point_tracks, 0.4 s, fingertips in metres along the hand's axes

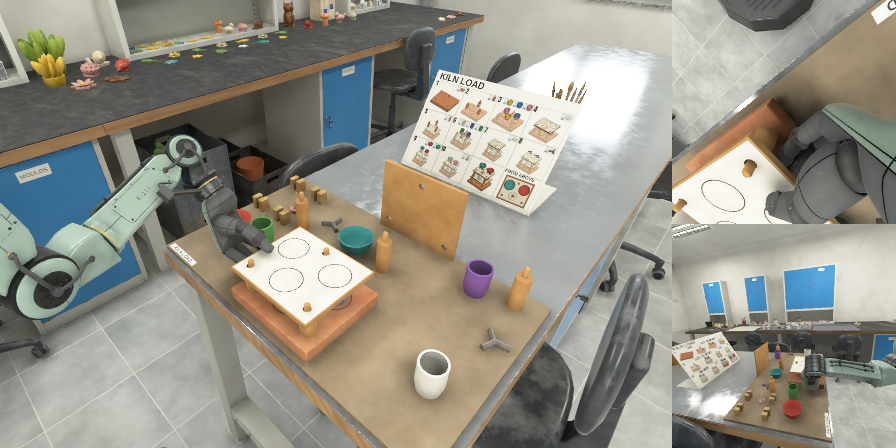R -143 60 838, 85 42 -31, -13 75 65, 19, tips 19 37 149, 30 75 150, 8 75 150, -13 49 79. Base. Camera 645, 0 -80 -60
0: (218.5, 227.8, 0.875)
1: (264.3, 246.0, 0.825)
2: (263.9, 259.6, 0.850)
3 thumb: (0.019, 0.037, 0.149)
4 index: (0.030, 0.075, 0.150)
5 middle: (0.008, 0.075, 0.150)
6 ring: (-0.013, 0.049, 0.079)
base: (0.000, 0.000, 0.000)

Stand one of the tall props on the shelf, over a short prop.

0: (202.8, 212.0, 0.882)
1: (247.0, 226.5, 0.826)
2: (247.4, 246.8, 0.865)
3 thumb: (0.019, 0.026, 0.149)
4 index: (0.030, 0.086, 0.150)
5 middle: (0.008, 0.086, 0.150)
